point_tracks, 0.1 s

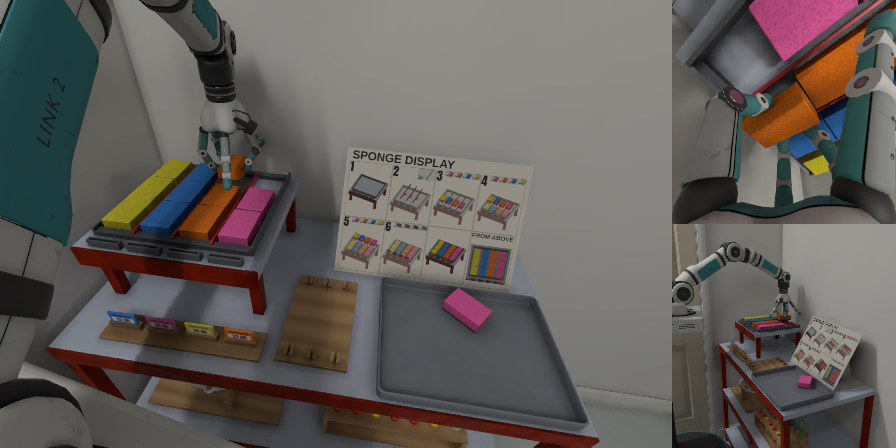R -241 -141 759, -5 79 62, -99 -13 8, 48, tips 0 -33 147, 109 -36 133, 18 25 147, -18 25 147, -108 -35 133. Base. Camera 596, 5 -78 -62
0: (223.1, 111.4, 0.685)
1: (245.5, 164.3, 0.757)
2: (217.5, 161.1, 0.762)
3: (0.000, -0.033, 0.147)
4: (0.109, -0.036, 0.133)
5: (0.018, 0.025, 0.147)
6: (-0.018, 0.025, 0.147)
7: (-0.108, -0.035, 0.133)
base: (0.000, 0.000, 0.000)

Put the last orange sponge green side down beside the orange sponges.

0: (222.4, 111.3, 0.686)
1: (244.5, 164.1, 0.757)
2: (217.2, 161.0, 0.763)
3: (0.000, -0.032, 0.146)
4: (0.111, -0.037, 0.131)
5: (0.017, 0.024, 0.147)
6: (-0.019, 0.025, 0.146)
7: (-0.111, -0.036, 0.131)
